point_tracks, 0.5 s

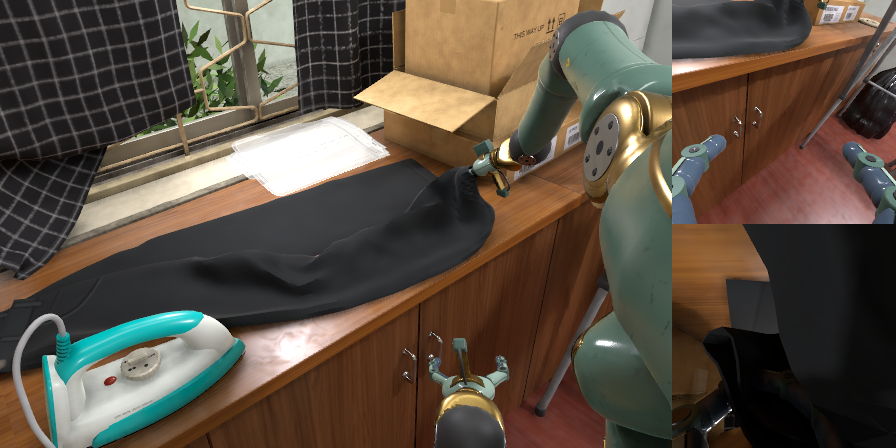R 239 -91 1030, -48 23 85, -75 40 -53, 0, tips 0 -19 95, 0 -11 90. L 166 174 669, 23 -19 95, 96 -9 -25, 66, tips 0 39 96, 0 -38 97. Camera 1357, -6 -83 -55
0: (505.2, 155.0, 0.929)
1: (461.8, 174.0, 1.036)
2: (455.4, 177.7, 1.025)
3: (0.000, -0.019, 0.095)
4: (0.000, -0.011, 0.090)
10: (467.6, 412.1, 0.554)
11: (502.4, 360.7, 0.658)
12: (432.0, 362.5, 0.679)
13: (0.000, 0.039, 0.096)
14: (0.000, -0.038, 0.097)

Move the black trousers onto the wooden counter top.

0: (490.4, 152.6, 0.980)
1: (454.0, 171.4, 1.091)
2: (447.3, 174.6, 1.081)
3: (0.000, 0.012, 0.076)
4: (0.000, -0.037, 0.054)
10: (467.2, 415.8, 0.554)
11: (502.1, 363.8, 0.658)
12: (431.7, 365.6, 0.679)
